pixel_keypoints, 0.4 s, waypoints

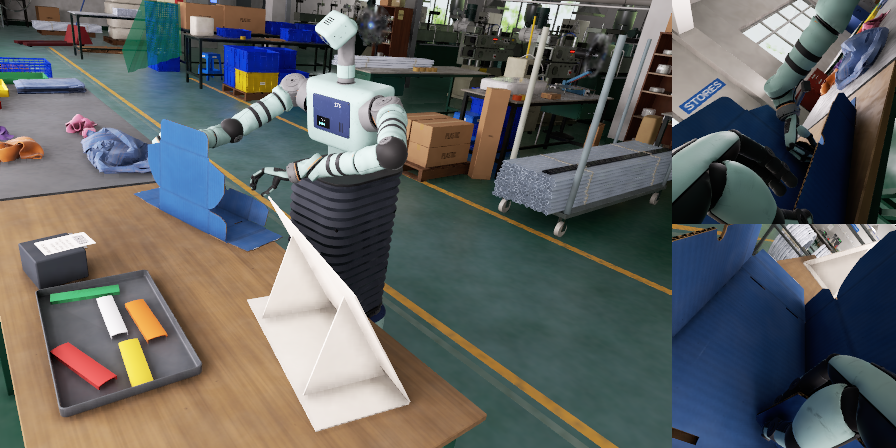R -518 -69 1621, -12 91 39, 53 39 -76, 0, tips 13 32 103, 17 41 104, 4 41 104. L -250 -110 1595, -62 74 26, 79 59 18, 22, tips 13 -22 105, 17 -55 105, 3 -58 105. Base. Camera 1462, 10 -91 -40

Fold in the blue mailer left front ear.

R343419503343469503344472503t505535478i498479487m501488493 L455424493433465494428455498t500494500i500508500m500506500 B500500500
